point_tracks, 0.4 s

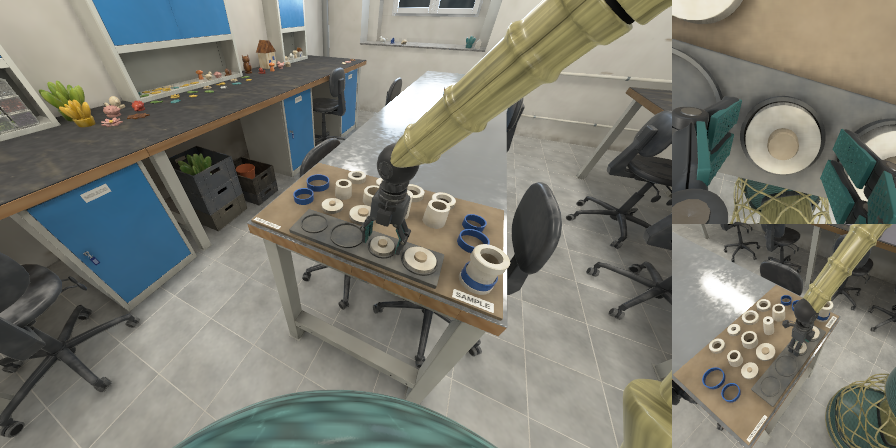R 131 44 669, 0 74 67, 88 32 -35, 82. Base. Camera 1401, 0 -74 -67
0: (389.0, 204.4, 0.588)
1: (365.3, 232.7, 0.686)
2: (400.7, 245.3, 0.651)
base: (0.000, 0.000, 0.000)

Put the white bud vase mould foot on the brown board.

0: (388.7, 206.9, 0.592)
1: (365.2, 234.8, 0.691)
2: (400.3, 247.4, 0.655)
